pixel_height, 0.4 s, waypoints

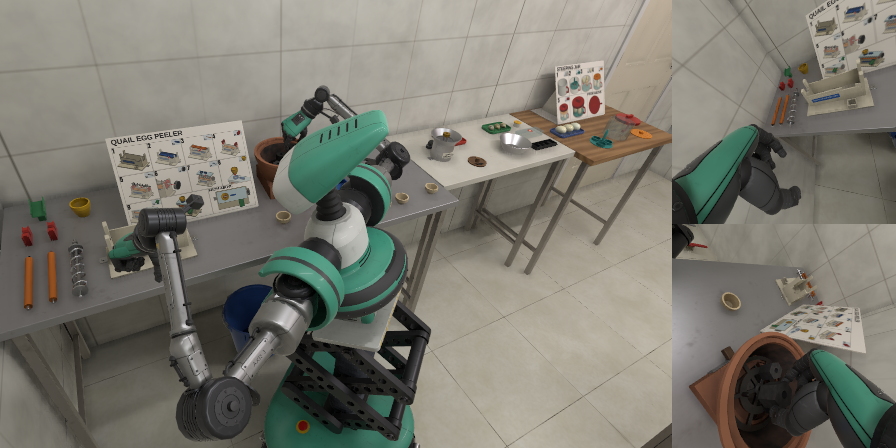R -92 758 1352, -13 95 28, -76 9 -65, 18, tips 15 23 124, 15 67 125, 7 45 63, -10 42 56, -22 42 51. L -350 684 634, 0 100 0, 89 0 -45, 30, tips 15 -16 124, 15 -77 126, 7 -44 74, -10 -40 66, -21 -39 59. Base. Camera 920, 5 63 77, 100 -9 0

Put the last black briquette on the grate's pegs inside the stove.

R294153135501497498485t502518495i503482495r500500500l501499501 L146270236500500500501t500500500i500500500m500500500r500501500l500500500 B500500500
